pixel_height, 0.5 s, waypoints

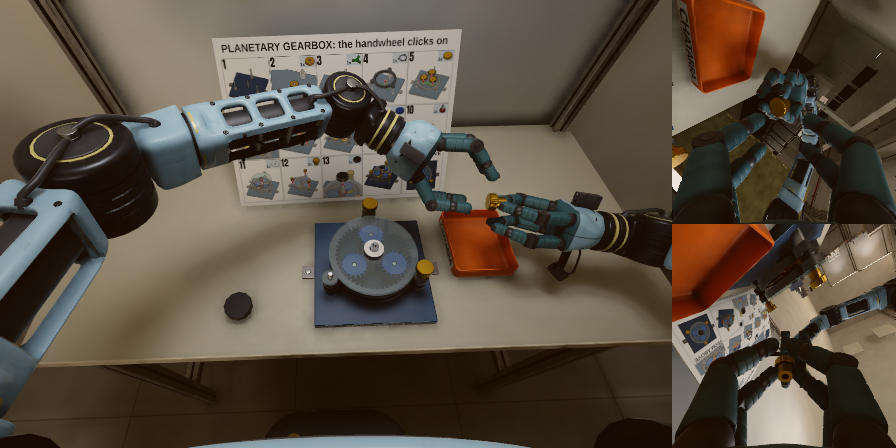R 255 410 296, -98 -2 19, -15 -54 -83, 5, tips 19 -12 130, 19 9 129, -19 16 131, -19 -13 131. L 198 362 313, 86 35 -37, 49 -77 41, 39, tips 19 28 131, 19 -27 131, -19 -28 131, -19 27 131. Base. Head -1 56. Camera 538, 0 83 56, 100 0 0

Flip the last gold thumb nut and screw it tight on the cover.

R500214128500500500495t500507497i500490496m500484494r500516493 L471185176500500500501i500500499 B500500500
